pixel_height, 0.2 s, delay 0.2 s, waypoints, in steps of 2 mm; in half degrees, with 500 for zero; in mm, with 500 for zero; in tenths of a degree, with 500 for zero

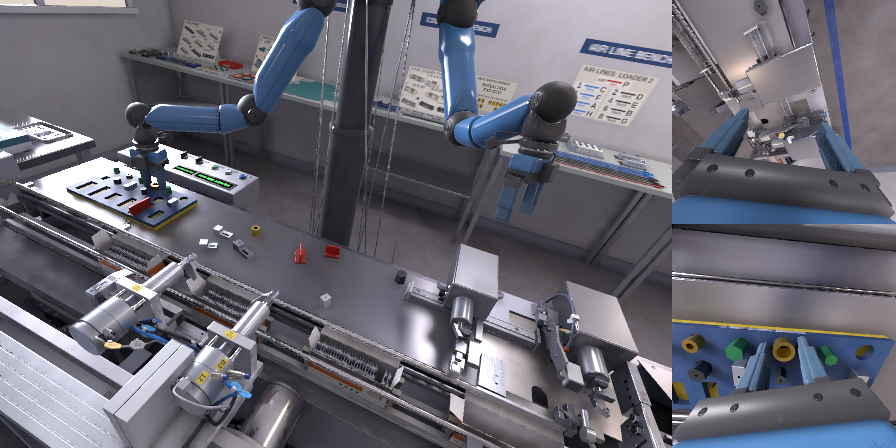R -525 586 946, 0 100 -1, 99 0 -14, 39. L 436 338 592, 3 98 -21, 82 10 56, 94. Base. Camera 1523, 7 58 81, 99 -12 0

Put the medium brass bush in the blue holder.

R157176485 L515210593 B500500500
